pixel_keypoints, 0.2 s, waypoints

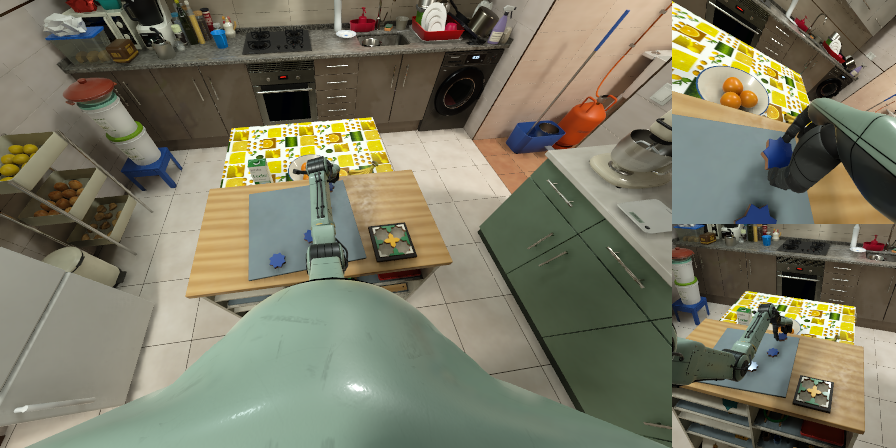R -41 -177 1034, 0 52 85, 31 -81 50, 30, tips 20 22 148, 20 90 150, 8 52 79, -13 49 71. Camera 847, 0 -54 -84

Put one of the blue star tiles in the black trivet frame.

R499418476497451481500443475t501513498i501487498m500501497r500501497
